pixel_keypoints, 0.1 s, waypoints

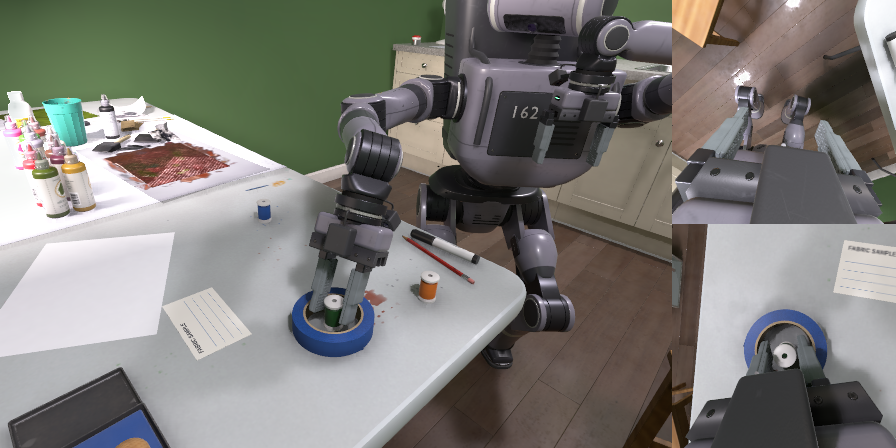R -4 113 544, -26 96 9, -86 -27 43, 36. L 438 -127 766, -4 88 48, -100 -5 1, 94. Camera 391, 4 -88 -48

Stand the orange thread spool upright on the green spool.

R521472478517615476478592480 L748301499
